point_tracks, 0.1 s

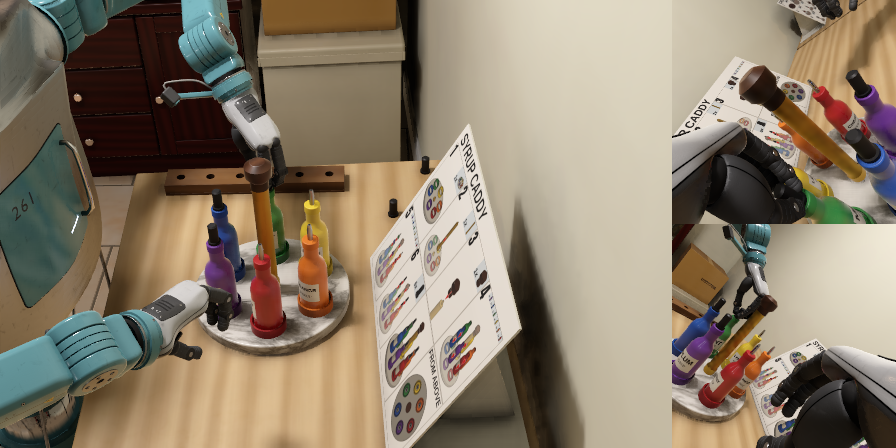R -164 140 1145, 27 48 83, 54 -79 29, 30, tips 15 24 124, 24 69 125, 6 69 125. L -111 -69 1422, 12 78 61, -66 -40 64, 4, tips 15 -37 124, 24 -56 126, 7 -56 125. Base. Camera 1026, -4 -77 -64
0: (163.7, 294.4, 1.045)
1: (192.8, 351.0, 1.137)
2: (215.9, 318.0, 1.152)
3: (0.015, 0.024, 0.124)
4: (0.024, 0.069, 0.125)
5: (0.006, 0.069, 0.125)
10: (250.1, 112.7, 1.348)
11: (259.1, 175.6, 1.429)
12: (268.6, 181.3, 1.414)
13: (0.015, -0.037, 0.124)
14: (0.024, -0.056, 0.126)
15: (0.007, -0.056, 0.125)
base: (0.000, 0.000, 0.000)

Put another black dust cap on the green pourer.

0: (164.3, 294.3, 1.045)
1: (193.2, 350.9, 1.138)
2: (216.4, 317.9, 1.152)
10: (250.0, 112.5, 1.349)
11: (259.6, 175.7, 1.429)
12: (267.5, 180.5, 1.416)
13: (0.015, -0.040, 0.123)
14: (0.023, -0.053, 0.125)
15: (0.007, -0.054, 0.124)
